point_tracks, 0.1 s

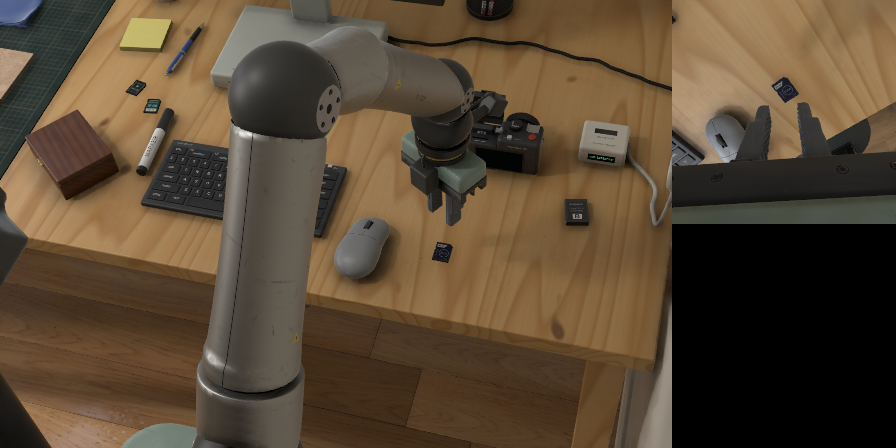R 147 -21 1416, 10 62 78, 66 55 -52, 25. Camera 1934, -10 -62 -78
0: (441.8, 148.1, 1.322)
1: (431.7, 199.1, 1.427)
2: (455.0, 216.7, 1.404)

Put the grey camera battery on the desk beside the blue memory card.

0: (446.0, 128.8, 1.319)
1: (438.1, 180.6, 1.424)
2: (456.3, 199.3, 1.401)
